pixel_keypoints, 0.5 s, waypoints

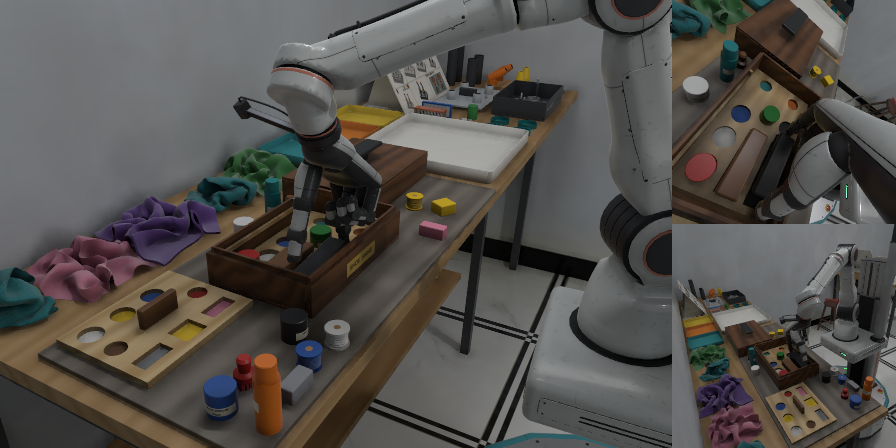R -24 31 978, -13 96 24, 53 -14 84, 87, tips 21 -7 177, 21 141 178, 9 62 105, -14 57 94, -30 55 84. Camera 536, 1 -90 -44

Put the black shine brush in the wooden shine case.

R495417504465529496499521494t500501500i500499500m500500500r500500500l500500500
